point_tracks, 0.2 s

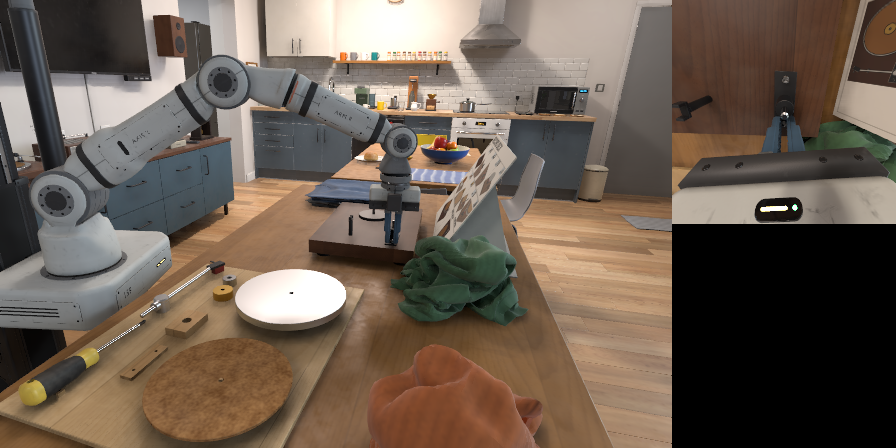R 130 31 947, -2 94 33, 99 6 -12, 8. Base. Camera 401, 2 -94 -33
0: (394.1, 186.4, 0.907)
1: (384.6, 236.0, 0.948)
2: (396.7, 236.8, 0.945)
base: (0.000, 0.000, 0.000)

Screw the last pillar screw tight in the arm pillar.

0: (393.7, 186.5, 0.908)
1: (385.9, 235.3, 0.954)
2: (395.5, 237.6, 0.940)
